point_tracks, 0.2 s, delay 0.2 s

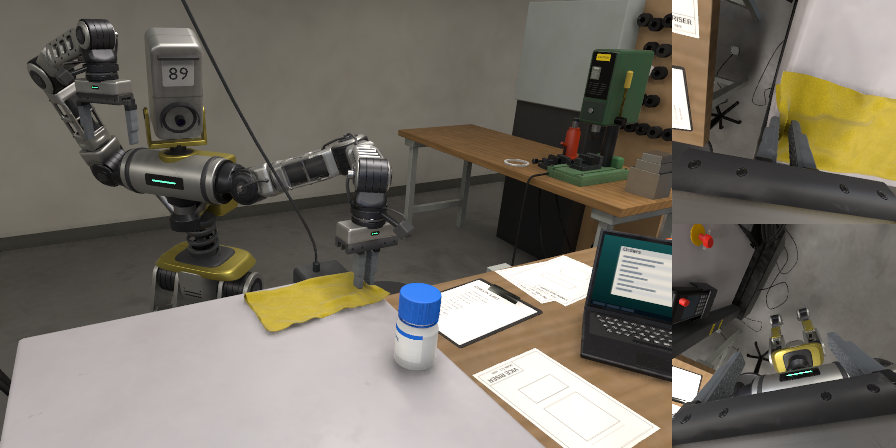R -496 -194 1103, -2 93 37, -94 -14 30, 110. L 54 108 963, -5 93 36, -87 14 -48, 14. Camera 473, 2 -93 -37
0: (101.7, 78.7, 1.058)
1: (134.2, 137.7, 1.083)
2: (86.6, 132.4, 1.122)
10: (367.4, 221.0, 0.920)
11: (355.4, 280.9, 0.955)
12: (370.2, 277.5, 0.971)

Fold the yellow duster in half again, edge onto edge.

0: (101.8, 78.7, 1.058)
1: (134.3, 137.8, 1.083)
2: (86.7, 132.4, 1.122)
10: (362.1, 222.3, 0.915)
11: (351.2, 282.3, 0.950)
12: (363.0, 279.7, 0.963)
